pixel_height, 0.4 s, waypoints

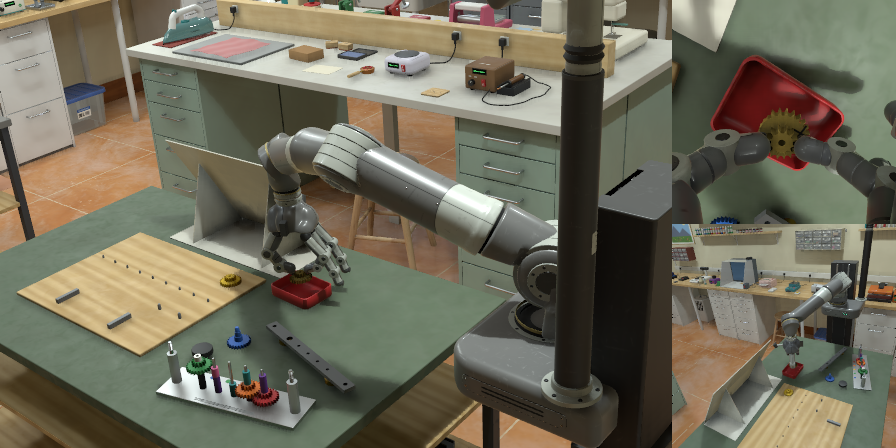R -160 978 1804, 5 100 -2, 97 -5 -25, 19, tips 0 -24 159, 30 96 176, 0 19 160, -30 96 176. Base. Camera 1042, -4 43 90, 100 8 0

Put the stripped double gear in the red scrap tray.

R302285028501501505486t500504498i500501499m500492497r500500500 B500500500
